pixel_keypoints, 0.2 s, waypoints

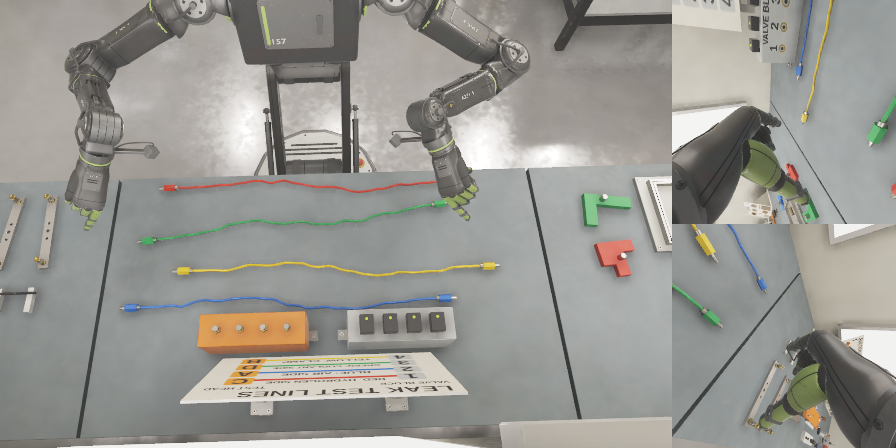R -560 -50 1093, -55 20 81, -1 97 -25, 72, tips 15 -12 123, 15 105 124, 6 44 75, -10 40 67, -21 39 59. L 306 -71 1114, 71 30 64, 12 -94 31, 72, tips 15 12 123, 15 -106 124, 6 -44 75, -10 -40 66, -22 -38 60. Base. Camera 1140, -1 -39 -92

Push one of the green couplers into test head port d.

R289459515274455506272507506t500500500i500500500m500500500r500500500l500500500 L600425500630428499629478501t500500500i500500500m500500500r500500500l500500501
